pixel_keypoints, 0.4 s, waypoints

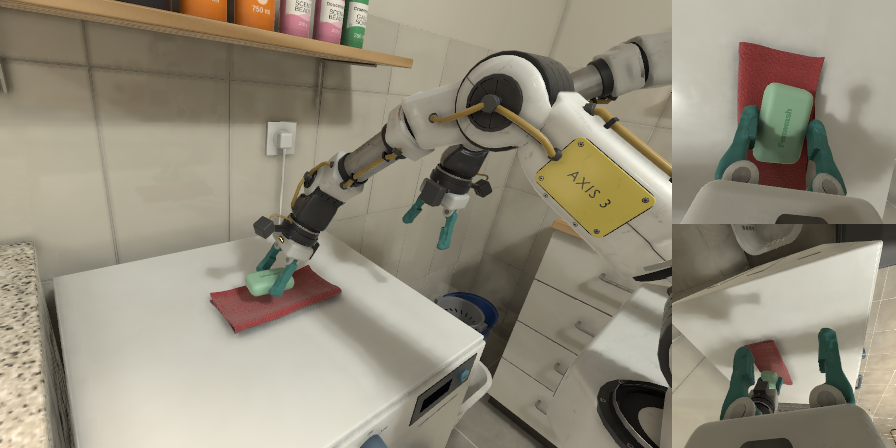R 166 11 644, -29 84 47, 58 54 -61, 72. L -118 96 631, -53 82 21, -48 -49 72, 52. Camera 1256, 12 -91 -40

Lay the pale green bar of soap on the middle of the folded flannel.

R617420500 L476513535437575528450607541
